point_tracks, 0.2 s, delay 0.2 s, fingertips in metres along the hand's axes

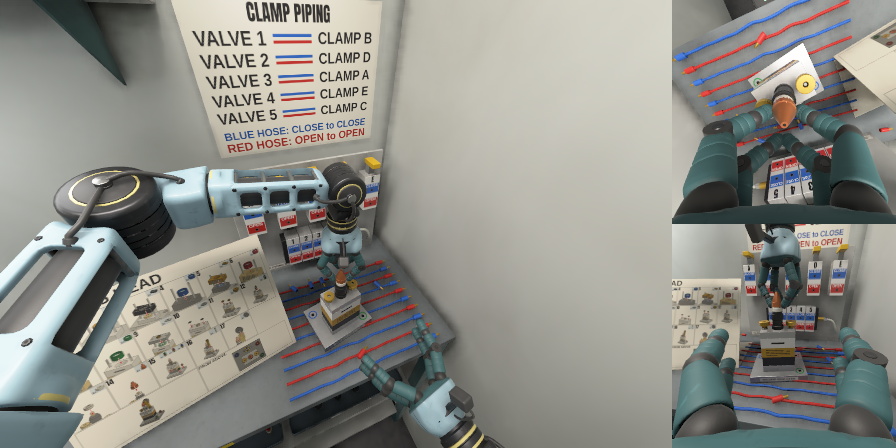R 112 235 448, -51 -59 63, 86 -32 40, 112, tips 19 -66 131, 19 66 131, -19 66 131, -19 -66 131. L 11 107 548, 0 78 63, -100 1 -2, 19, tips 19 18 130, 19 -17 130, -19 -7 131, -19 4 131. Base. Camera 1474, 0 -78 -62
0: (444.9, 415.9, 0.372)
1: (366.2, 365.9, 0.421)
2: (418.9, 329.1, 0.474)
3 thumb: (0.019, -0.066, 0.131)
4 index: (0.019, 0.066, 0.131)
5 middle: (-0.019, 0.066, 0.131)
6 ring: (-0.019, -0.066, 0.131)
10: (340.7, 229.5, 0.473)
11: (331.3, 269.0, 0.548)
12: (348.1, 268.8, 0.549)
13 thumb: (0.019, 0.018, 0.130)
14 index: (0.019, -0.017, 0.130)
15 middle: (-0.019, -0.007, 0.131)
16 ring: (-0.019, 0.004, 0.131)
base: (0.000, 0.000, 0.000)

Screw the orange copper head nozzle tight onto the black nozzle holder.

0: (444.9, 416.0, 0.372)
1: (366.3, 365.9, 0.421)
2: (419.0, 329.2, 0.474)
10: (343.8, 229.7, 0.472)
11: (337.4, 267.8, 0.550)
12: (347.4, 270.3, 0.544)
13 thumb: (0.019, 0.010, 0.128)
14 index: (0.019, -0.004, 0.126)
15 middle: (-0.019, 0.007, 0.124)
16 ring: (-0.019, -0.011, 0.123)
